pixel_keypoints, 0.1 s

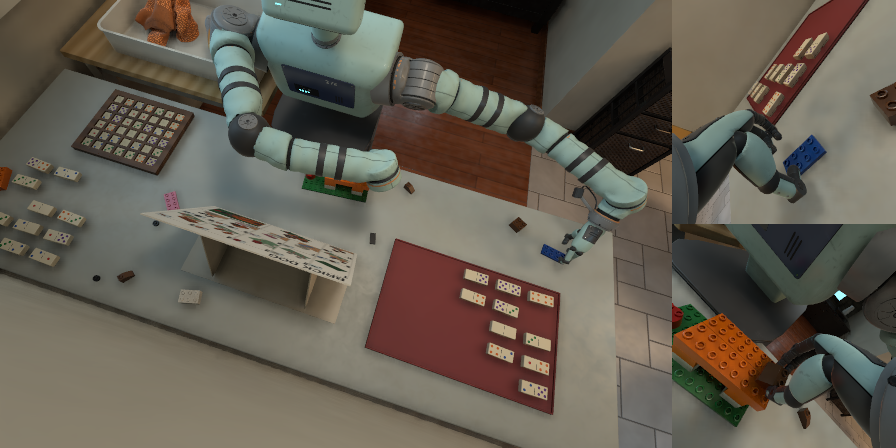R 90 -140 903, -9 36 93, 23 -90 37, 27, tips 12 20 104, 18 59 105, 4 60 105. L 618 76 909, -9 43 90, 48 -77 41, 27, tips 13 -12 91, 13 -67 92, 5 -37 62. Base. Camera 1597, 6 -39 -92

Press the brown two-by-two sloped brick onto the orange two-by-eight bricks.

R541385502531430505533416499t501513497i499491498m500495499 L756514501724532499720548503t500499500i500500500m500500500
